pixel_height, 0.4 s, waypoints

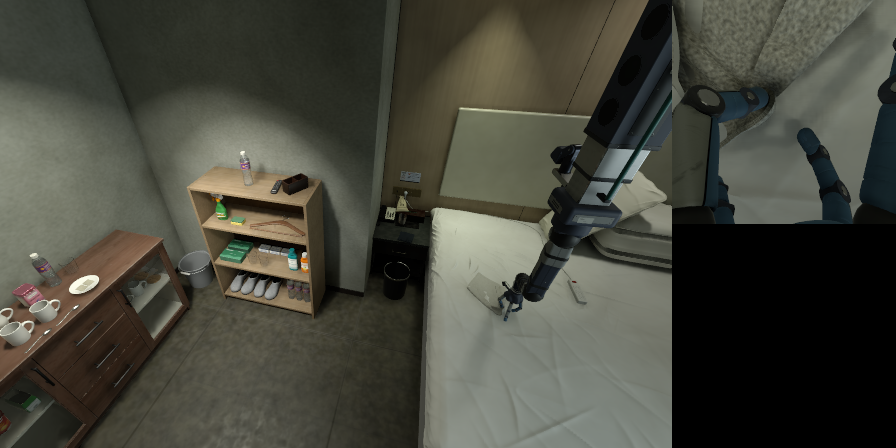R 1041 1510 1177, 0 100 0, 84 0 -54, 43, tips 0 -30 147, 110 0 133, 0 29 146, -111 0 133. Base. Camera 1529, 0 60 80, 100 0 0

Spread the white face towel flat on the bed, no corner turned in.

R507306023500498500497t500501500i504500496m500500500r496500497 B500500500
